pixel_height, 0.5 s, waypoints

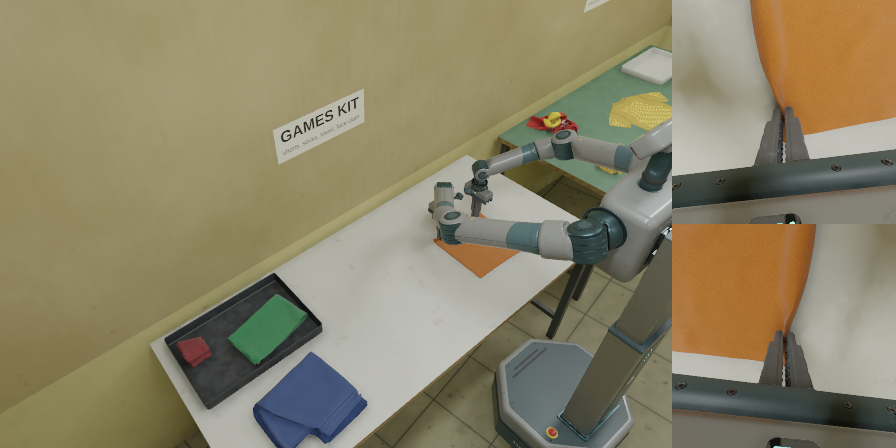R 544 1610 1671, 2 100 -4, -57 5 82, 5. L 371 1610 1550, 4 100 -4, 56 -6 -83, 5. Base. Camera 1625, -4 70 72, 100 6 0

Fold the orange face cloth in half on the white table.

R476212040503500502501 L442232041503500502501 B500500500
